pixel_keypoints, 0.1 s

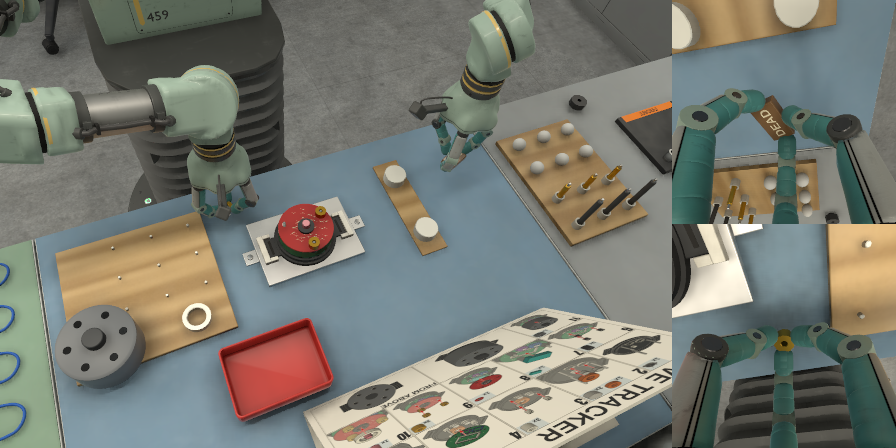R -183 -33 808, -8 51 86, -95 -31 9, 13, tips 0 -15 146, 13 8 145, -12 7 145. L 201 -128 841, -8 51 86, -69 -64 32, 26, tips 0 7 146, 26 -12 148, -26 -11 148. Base. Camera 721, 8 -51 -86

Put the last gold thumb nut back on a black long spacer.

R383388467399458475386459467t500507497i493496496m508495496 L635315500606382497620398503t500497499i479504493m521505492 B500500500
